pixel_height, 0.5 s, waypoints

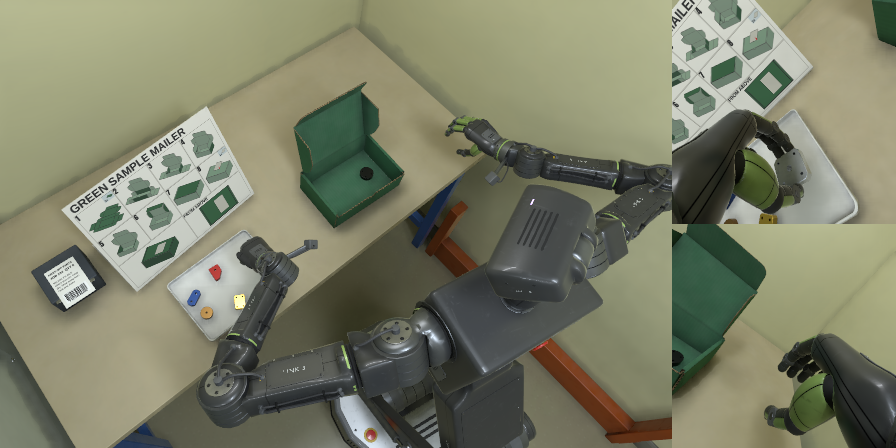R 425 1091 809, -34 85 39, -56 -52 64, 45, tips 15 17 125, 21 77 125, 4 77 125, -13 77 121, -27 80 110. L -94 1209 482, -3 100 2, 61 4 -79, 37, tips 15 -15 124, 24 -66 126, 7 -67 125, -10 -42 56, -22 -42 51. Base. Camera 1280, 8 89 44, 100 -8 0

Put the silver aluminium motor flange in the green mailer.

R454141188500500500501t500500500i500501500m500499500r500500500l500500500 L268249108500502500485t502481496i499510497m500508497r500500500l500500500 B500500500
